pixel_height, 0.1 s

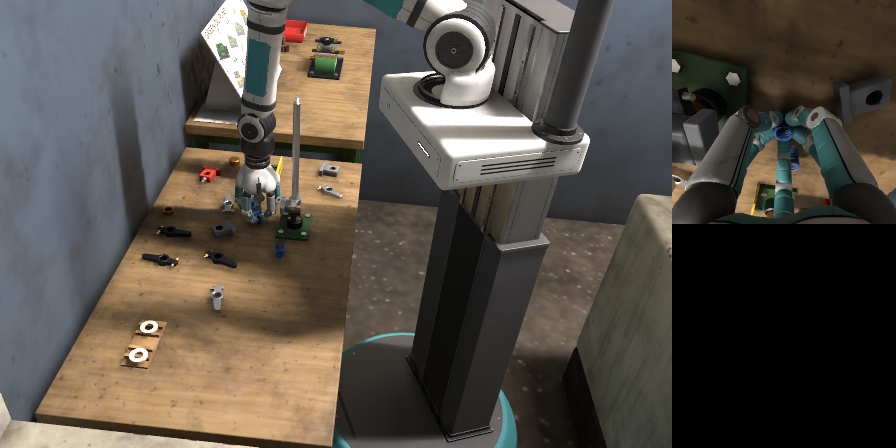R -141 914 1253, 0 100 0, -70 0 71, 18, tips 0 -16 147, 16 -5 146, 10 14 146, -10 14 147, -16 -6 146. Base. Camera 937, 3 60 80, 100 -6 0

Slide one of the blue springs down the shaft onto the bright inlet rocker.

R257211032500500500485t500509496i489503494m495492495r508489493l509503495 B500500500
